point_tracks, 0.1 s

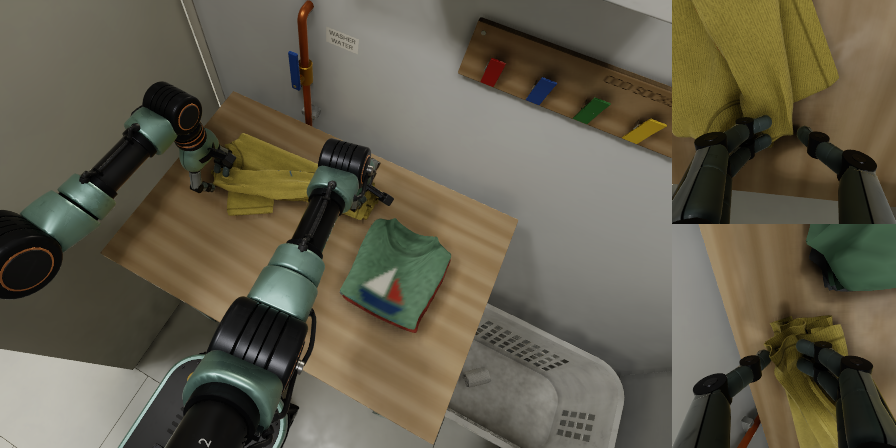R 59 -78 868, 19 7 98, -54 84 4, 27, tips 0 -22 146, 12 21 147, -12 21 147. L -266 -102 888, 3 39 92, -43 84 -34, 27, tips 0 23 145, 12 -21 146, -12 -21 147. Base. Camera 1608, 2 -40 -91
0: (354.3, 176.4, 0.750)
1: (368.4, 177.6, 0.867)
2: (356.6, 195.9, 0.869)
3: (0.000, -0.022, 0.146)
4: (0.012, 0.021, 0.147)
5: (-0.012, 0.021, 0.147)
10: (195.8, 146.1, 0.777)
11: (208.9, 185.4, 0.880)
12: (220.3, 168.3, 0.896)
13: (0.000, 0.023, 0.145)
14: (0.012, -0.021, 0.146)
15: (-0.012, -0.021, 0.147)
base: (0.000, 0.000, 0.000)

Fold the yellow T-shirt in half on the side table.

0: (354.4, 176.4, 0.750)
1: (369.2, 176.3, 0.867)
2: (355.8, 197.2, 0.869)
3: (0.000, -0.026, 0.146)
4: (0.012, 0.025, 0.147)
5: (-0.012, 0.025, 0.147)
10: (195.8, 146.5, 0.777)
11: (208.1, 186.9, 0.879)
12: (221.1, 167.5, 0.897)
13: (0.000, 0.027, 0.145)
14: (0.012, -0.025, 0.146)
15: (-0.012, -0.025, 0.147)
